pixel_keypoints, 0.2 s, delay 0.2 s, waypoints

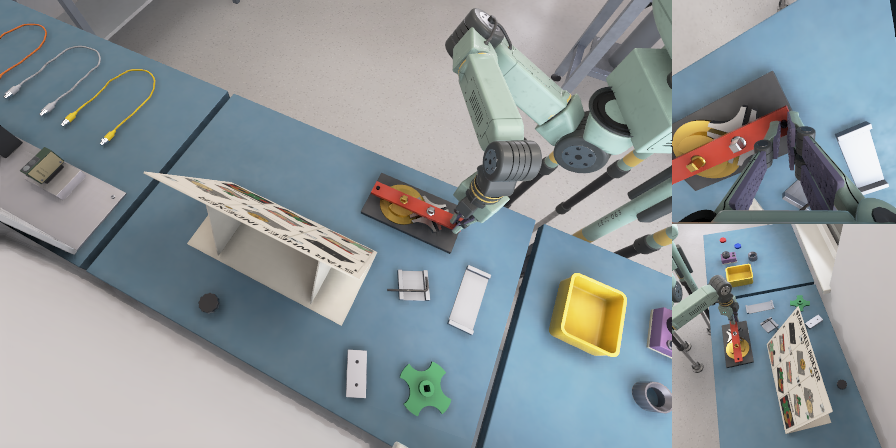R 289 -6 790, -2 40 92, 60 74 -31, 8. Base. Camera 776, 2 -40 -92

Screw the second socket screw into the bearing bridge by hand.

R641457501618488500622499501 B500500500
